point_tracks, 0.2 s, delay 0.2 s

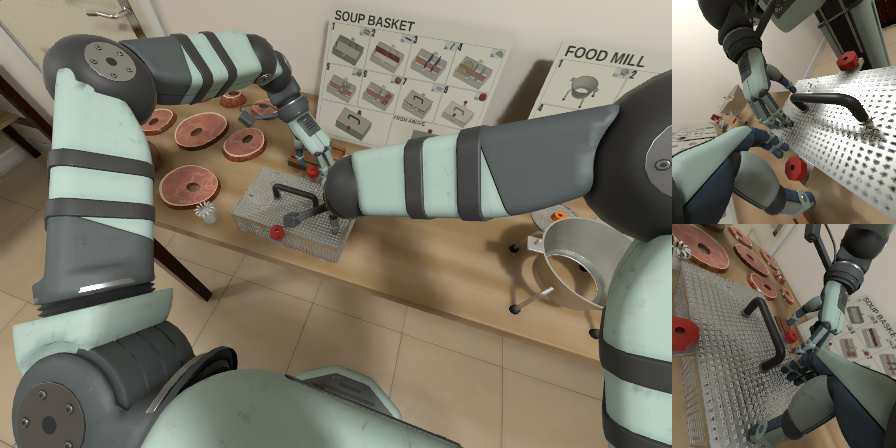R -7 -25 570, 0 54 84, -12 -83 54, 70, tips 12 -3 104, 18 80 106, 3 78 104, -10 81 102. L -50 -123 625, 0 55 83, -77 -53 35, 57, tips 13 -5 104, 19 -74 105, 5 -74 105, -8 -34 54. Base. Head 19 56. Camera 541, 0 -55 -83
0: (330.9, 168.7, 0.469)
1: (334.1, 229.3, 0.546)
2: (328.9, 193.2, 0.594)
3: (0.012, -0.003, 0.104)
4: (0.018, 0.080, 0.106)
5: (0.003, 0.078, 0.104)
6: (-0.010, 0.081, 0.102)
10: (308.1, 121.3, 0.525)
11: (299.9, 159.7, 0.639)
12: (325.7, 175.6, 0.612)
13: (0.013, -0.005, 0.104)
14: (0.019, -0.074, 0.105)
15: (0.005, -0.074, 0.105)
16: (-0.008, -0.034, 0.054)
base: (0.000, 0.000, 0.000)
head: (0.332, 0.985)

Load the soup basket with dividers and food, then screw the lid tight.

0: (331.1, 170.2, 0.471)
1: (334.6, 230.8, 0.547)
2: (329.3, 195.5, 0.596)
3: (0.013, -0.001, 0.104)
4: (0.018, 0.079, 0.106)
5: (0.003, 0.080, 0.106)
10: (308.1, 117.2, 0.520)
11: (299.4, 156.5, 0.634)
12: (326.4, 173.0, 0.606)
13: (0.013, -0.003, 0.104)
14: (0.019, -0.076, 0.105)
15: (0.005, -0.076, 0.105)
16: (-0.008, -0.034, 0.055)
head: (0.333, 0.986)
